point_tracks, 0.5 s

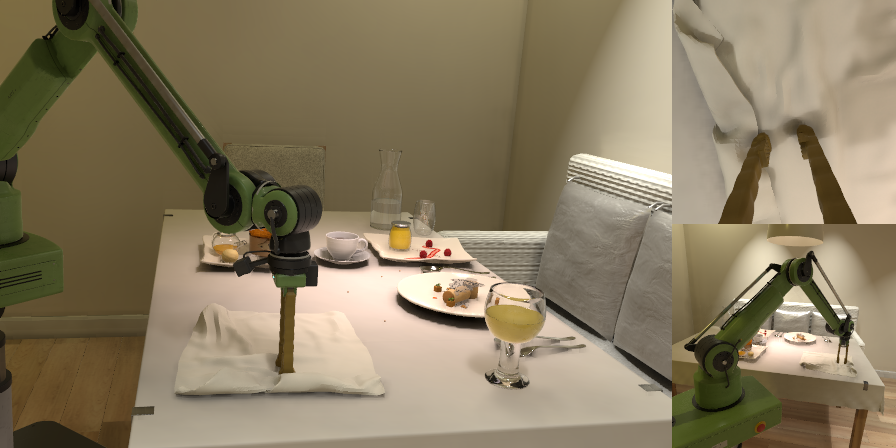R -83 228 1147, -5 98 20, -20 -20 96, 31. Camera 499, 6 -97 -22
0: (287.2, 291.8, 1.124)
1: (286.6, 368.1, 1.123)
2: (282.6, 355.8, 1.172)

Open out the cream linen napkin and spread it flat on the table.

0: (288.4, 295.1, 1.113)
1: (288.7, 374.8, 1.102)
2: (282.8, 357.3, 1.170)
